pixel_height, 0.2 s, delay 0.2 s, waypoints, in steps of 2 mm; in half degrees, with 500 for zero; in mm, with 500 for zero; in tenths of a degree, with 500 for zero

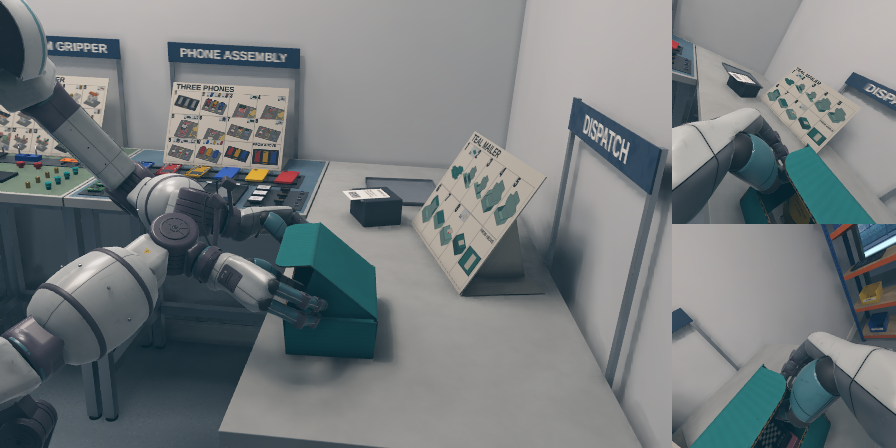R -24 495 930, 83 45 33, 37 0 -93, 30, tips 22 33 153, 30 83 154, 6 83 155. L -21 493 1144, 82 45 -36, -40 0 -92, 0, tips 22 -48 153, 29 -67 154, 6 -65 154. Base. Camera 1447, 1 36 93, 100 -4 0

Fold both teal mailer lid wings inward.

R284305476500498500515t500492500i500509500m500508500 L315250476500500500500t502475490i499517493m501506497 B500500500
